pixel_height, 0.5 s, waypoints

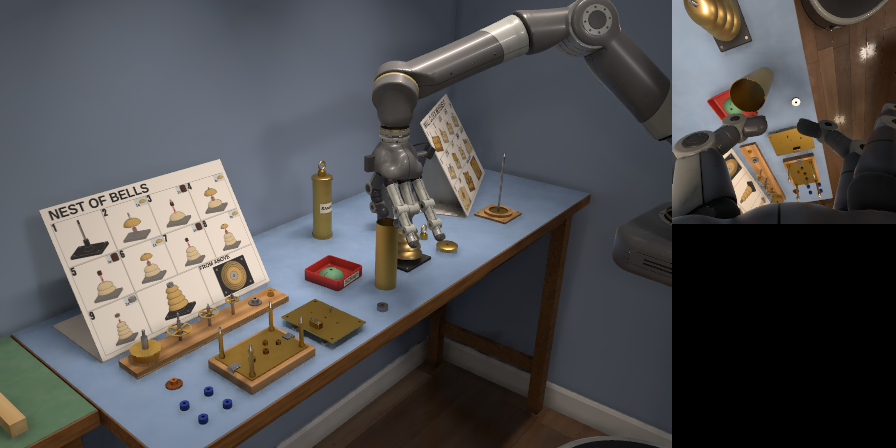R 117 520 1240, 1 100 0, 48 0 -88, 36, tips 0 -33 158, 30 124 157, 0 26 160, -30 123 159. Camera 701, 0 39 92, 100 0 0

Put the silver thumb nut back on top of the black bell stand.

R383277077500500501497t500503499i500500499m500501501r500502498
